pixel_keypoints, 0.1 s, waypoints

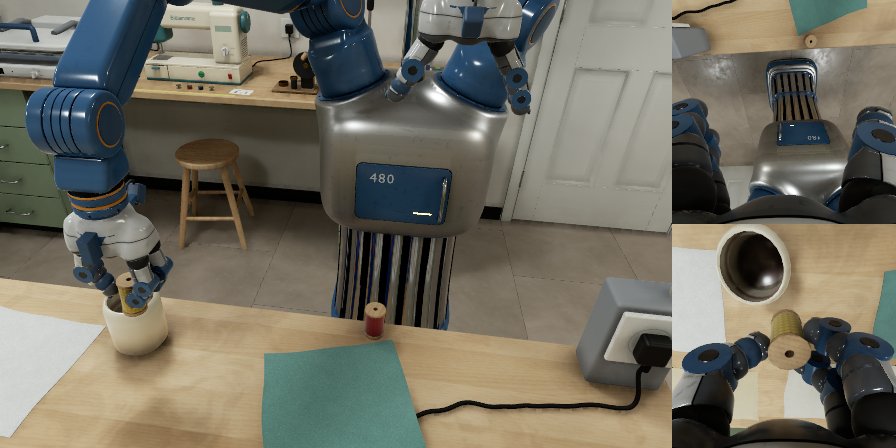R -270 77 627, -1 83 55, 99 9 -12, 20, tips 0 -22 115, 16 24 118, -16 18 117. L 144 -158 578, -1 83 55, -99 -9 12, 115, tips 0 72 116, 15 -71 117, -15 -71 117. Camera 569, 1 -83 -55

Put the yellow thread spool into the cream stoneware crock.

R259453526273570522292573524t500507497i497493497m502495498 L638136500
